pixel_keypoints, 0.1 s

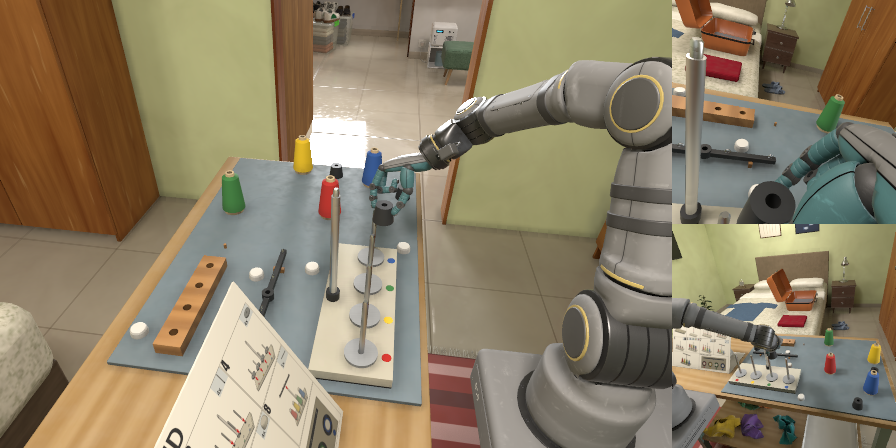R 90 -34 817, -29 94 20, -83 -35 43, 17, tips 12 18 104, 13 59 106, 5 38 53. Base. Camera 662, 3 -81 -59

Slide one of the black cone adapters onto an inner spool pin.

R567378498551475502540469494t501511498i501489498m500500500 B500500500
